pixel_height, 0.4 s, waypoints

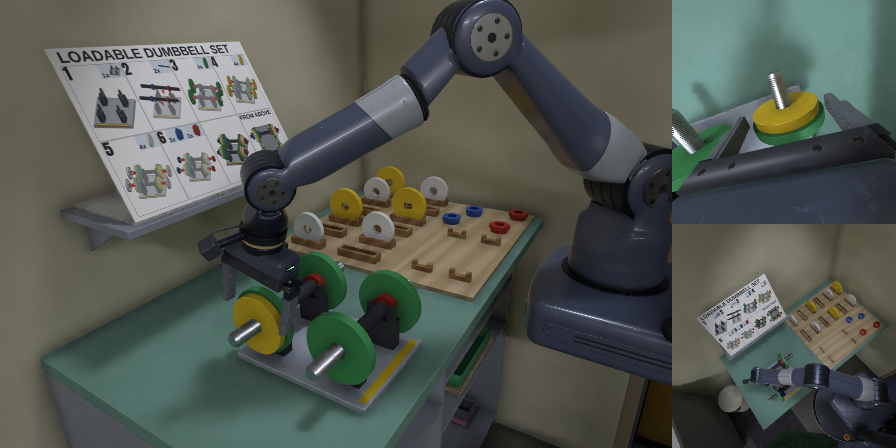R -141 398 647, -18 98 11, -81 -21 55, 110. Base. Camera 517, -1 37 93, 100 3 0

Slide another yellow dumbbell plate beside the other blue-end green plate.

R264275174501501498500 B500500500
